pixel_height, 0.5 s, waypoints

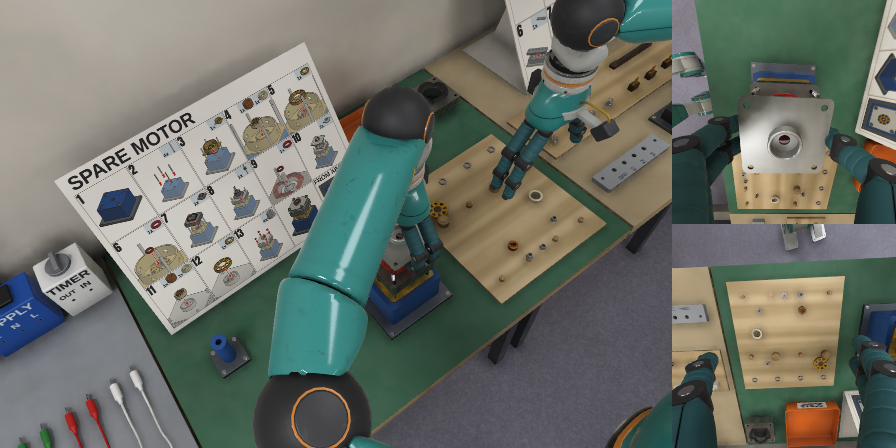R 230 607 503, 0 100 -1, -82 -1 -58, 126, tips 0 -75 146, 12 74 147, -12 74 147. L 19 628 397, 0 100 3, -57 -3 82, 69, tips 0 46 145, 12 -40 146, -12 -41 146. Base. Camera 778, -9 82 56, 99 11 0

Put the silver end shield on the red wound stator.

R540158172t500500500i500500499m500501500 L395245135502500501485t500486499i500511499m500511499
